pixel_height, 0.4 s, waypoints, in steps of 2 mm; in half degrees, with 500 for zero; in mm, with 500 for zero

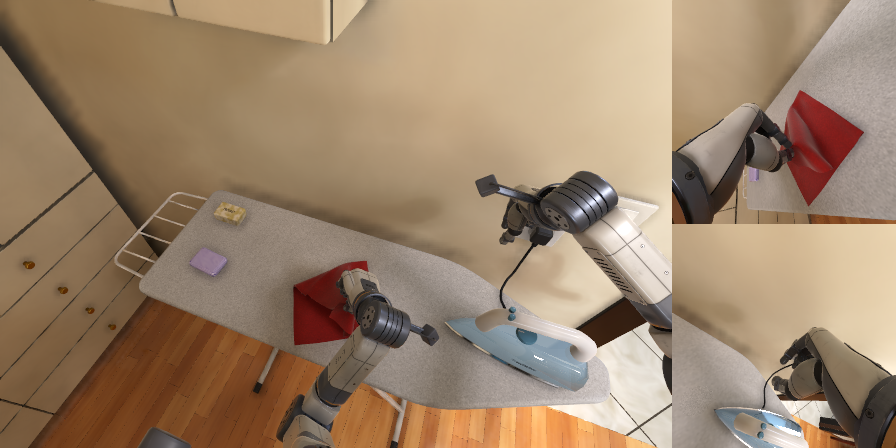R 323 505 381, 0 100 0, 35 0 94, 12, tips 15 28 124, 15 66 125, 6 44 74, -10 40 66, -22 39 60. L 38 685 320, -39 92 10, -18 4 -98, 0, tips 14 -35 124, 17 -48 125, 6 -45 63, -10 -43 56, -22 -42 51. Camera 1664, 1 79 61, 100 -1 0

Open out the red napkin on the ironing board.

R505230580t500501499i500500500m500500501l501500500 L376305480506515526501t502485495i503516493m500500500r500500501l501501501
